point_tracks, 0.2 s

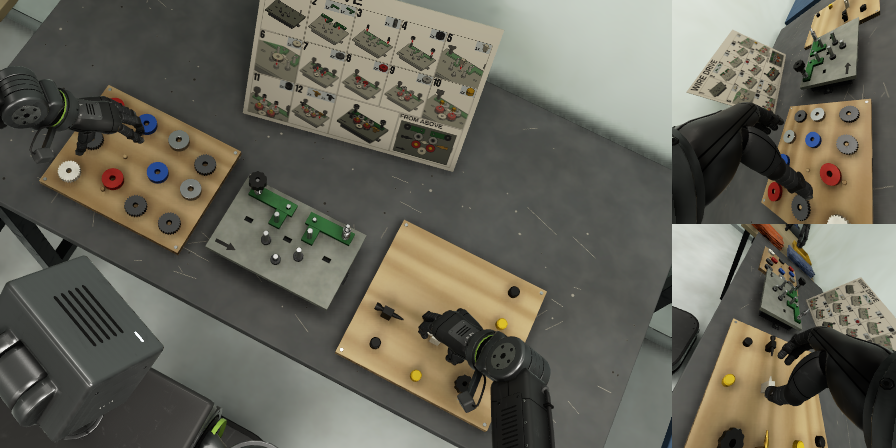R 167 195 1324, -9 34 93, -63 -75 21, 40, tips 13 13 104, 20 66 105, 5 65 105, -8 34 55, -18 33 50. L -378 -134 1365, -8 36 93, -95 26 -18, 81, tips 13 10 103, 18 -89 104, 3 -90 105, -11 -90 102, -24 -88 86. Base. Camera 1396, 8 -36 -93
0: (455.4, 327.1, 1.212)
1: (450.5, 358.2, 1.318)
2: (426.2, 329.3, 1.330)
3: (0.013, 0.013, 0.104)
4: (0.020, 0.066, 0.105)
5: (0.005, 0.065, 0.105)
6: (-0.008, 0.034, 0.055)
7: (-0.018, 0.033, 0.050)
10: (94.6, 107.4, 1.253)
11: (78.3, 149.9, 1.356)
12: (138.6, 135.5, 1.374)
13: (0.013, 0.010, 0.103)
14: (0.018, -0.089, 0.104)
15: (0.003, -0.090, 0.105)
16: (-0.011, -0.090, 0.102)
17: (-0.024, -0.088, 0.086)
base: (0.000, 0.000, 0.000)

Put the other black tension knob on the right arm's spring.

0: (478.2, 352.9, 1.221)
1: (471.3, 382.1, 1.326)
2: (447.2, 352.5, 1.339)
3: (0.013, 0.012, 0.105)
7: (-0.017, 0.033, 0.049)
10: (94.5, 107.4, 1.253)
11: (78.3, 149.8, 1.356)
12: (138.5, 135.5, 1.374)
